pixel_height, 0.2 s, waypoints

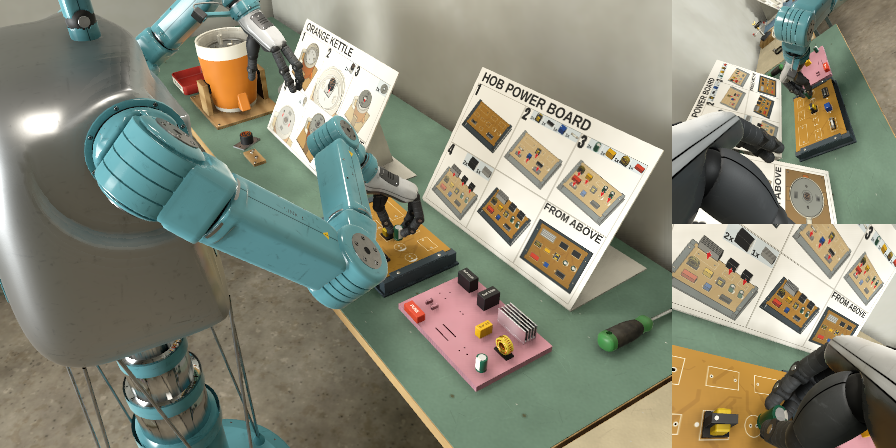R 59 730 961, 0 100 0, 100 0 -9, 8, tips 15 34 124, 24 57 125, 6 58 125. L -174 546 1246, 0 100 0, -80 0 59, 96, tips 15 12 123, 21 -106 124, 4 -106 125. Base. Camera 808, -5 60 80, 100 8 0

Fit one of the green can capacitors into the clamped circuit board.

R397231068500500500492t503517494i499492497m500493497 B500500500
